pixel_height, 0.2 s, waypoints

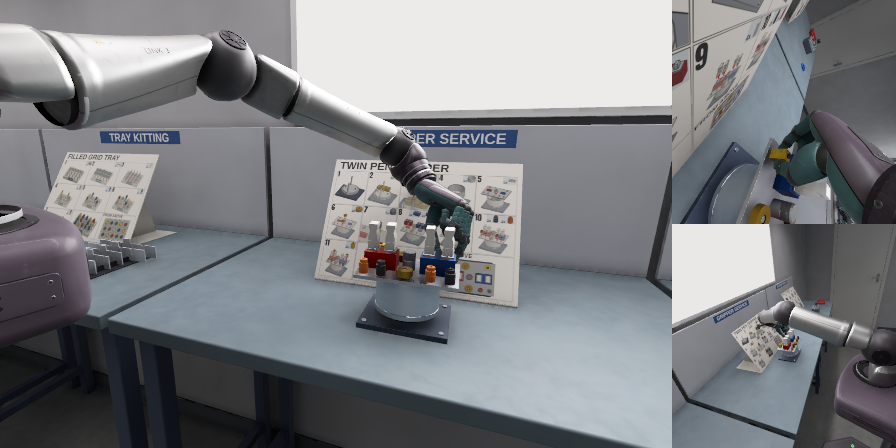R 200 197 604, -16 88 -45, 93 -2 -37, 3, tips 13 34 124, 16 60 125, 7 45 62, -10 43 56, -22 42 51. Base. Camera 311, 0 23 97, 100 -1 0

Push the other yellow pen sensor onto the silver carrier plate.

R446254114500499500504t500496500i499504500m500500500r500500500l501499501 B500500500
